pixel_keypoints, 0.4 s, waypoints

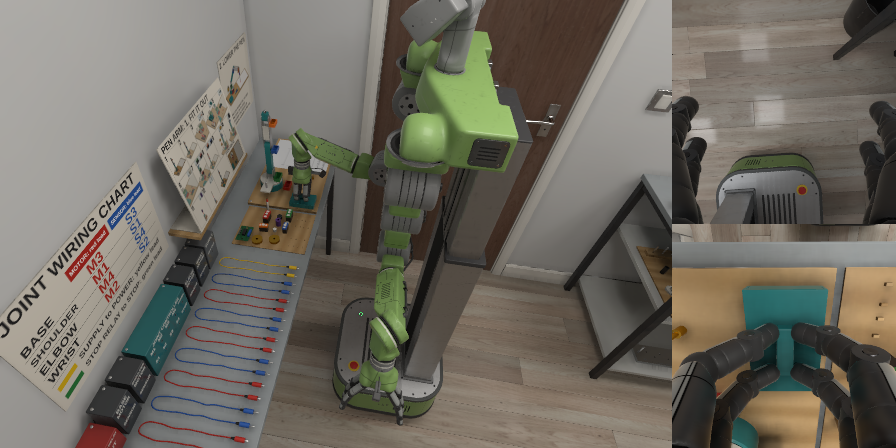R -131 -111 1582, -4 70 71, -14 70 -70, 8, tips 19 -11 146, 18 13 146, -18 12 146, -18 -11 146. L 93 472 1033, -12 90 43, -97 -20 15, 126, tips 18 74 147, 18 -74 147, -18 -74 147, -18 74 147. Base. Camera 1082, 4 -71 -71

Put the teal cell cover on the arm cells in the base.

R466421500467452503466462498t500494500i500506500m500506501r500494501 L542720500 B500500500
